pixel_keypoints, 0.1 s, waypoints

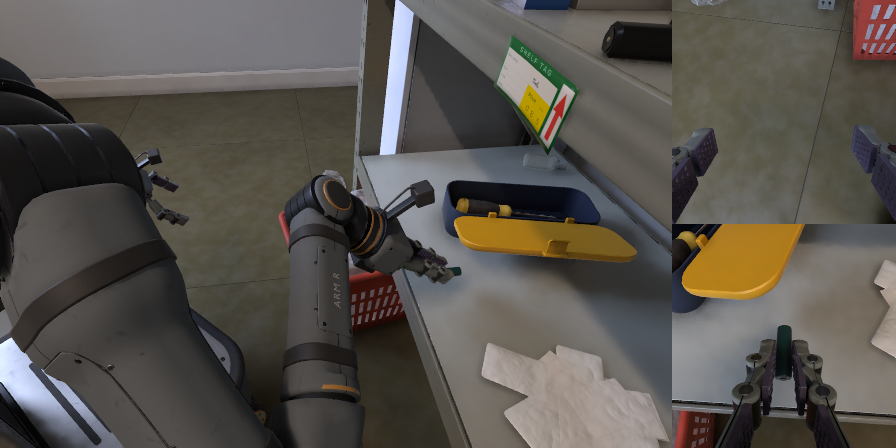R 154 66 601, 76 37 54, 20 65 -73, 13. L -368 -46 947, 55 31 78, 43 69 -58, 106. Camera 871, 2 -76 -66

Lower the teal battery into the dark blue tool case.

R540495509591534503597554510 L298441500351497500340444500
